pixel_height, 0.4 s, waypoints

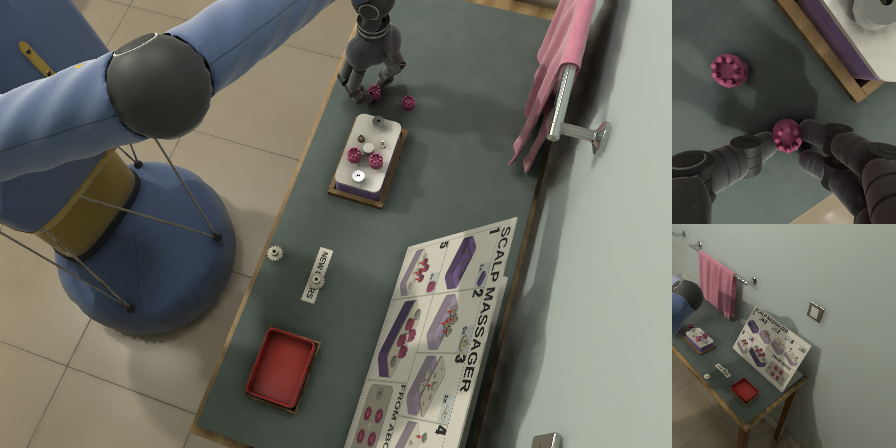R 19 1077 743, 0 100 0, -90 0 -44, 18, tips 0 -17 176, 15 22 178, -15 25 178. Camera 1114, -5 93 37, 100 5 0

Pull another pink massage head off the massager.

R372086035500500500485t500509496i500486495m500500500
